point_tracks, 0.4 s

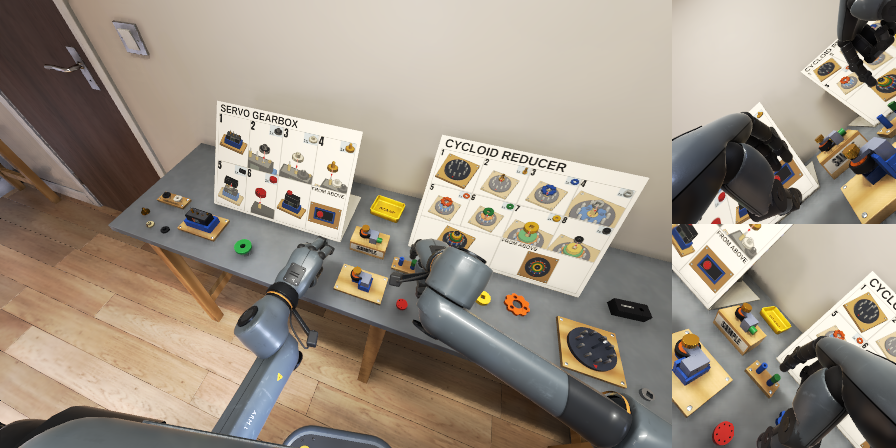R 184 110 652, 3 61 79, 13 -79 61, 51, tips 17 2 124, 28 96 125, 6 44 75, -13 40 67. L -32 84 690, 27 -6 96, -34 93 15, 31, tips 16 -23 124, 26 -71 125, 6 -70 124, -13 -40 67. Base. Camera 671, 0 -64 -77
0: (430.6, 242.3, 0.557)
1: (419.1, 287.6, 0.630)
2: (417.7, 259.0, 0.673)
3: (0.017, 0.002, 0.124)
4: (0.028, 0.096, 0.125)
5: (0.006, 0.044, 0.075)
6: (-0.013, 0.040, 0.067)
10: (302.4, 269.7, 0.574)
11: (317.8, 268.9, 0.693)
12: (325.1, 249.1, 0.686)
13: (0.016, -0.023, 0.124)
14: (0.026, -0.071, 0.125)
15: (0.006, -0.070, 0.124)
16: (-0.013, -0.040, 0.067)
base: (0.000, 0.000, 0.000)

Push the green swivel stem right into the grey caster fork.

0: (396.3, 231.8, 0.630)
1: (416.0, 264.8, 0.699)
2: (416.1, 247.6, 0.723)
3: (0.017, 0.019, 0.124)
4: (0.026, 0.078, 0.125)
5: (0.006, 0.043, 0.074)
10: (302.1, 269.5, 0.575)
11: (317.6, 268.8, 0.694)
12: (325.0, 248.9, 0.687)
13: (0.017, -0.022, 0.124)
base: (0.000, 0.000, 0.001)
